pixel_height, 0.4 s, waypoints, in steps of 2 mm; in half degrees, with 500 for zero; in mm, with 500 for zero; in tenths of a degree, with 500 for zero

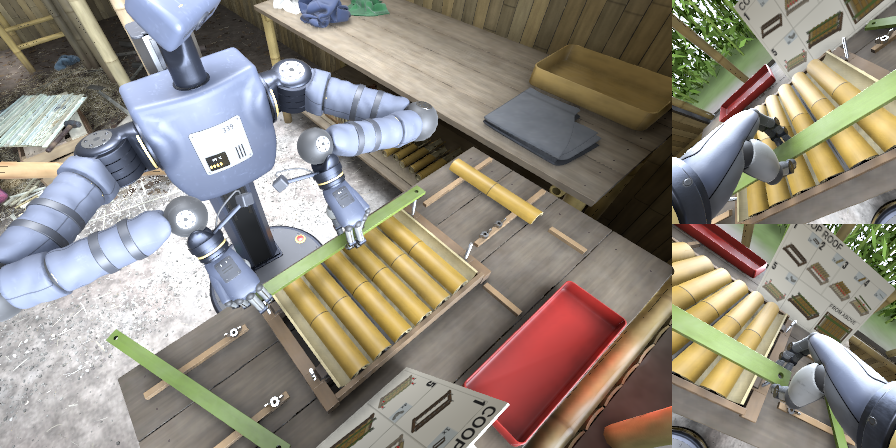R -203 651 331, 9 99 7, 60 0 -80, 24, tips 15 25 124, 25 64 126, 6 64 125, -10 42 56, -22 42 51. L -22 651 469, 0 100 0, -60 0 80, 24, tips 15 -27 124, 23 -66 125, 6 -66 125, -10 -42 56, -22 -41 51. Base. Camera 1552, -5 79 62, 100 7 0

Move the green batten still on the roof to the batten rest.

R259294451500500500487t501500500i500499500m501499500r500501499l500500499 L345236452500500500485t503473490i499512496m500514494r500498499l501501501 B500500500
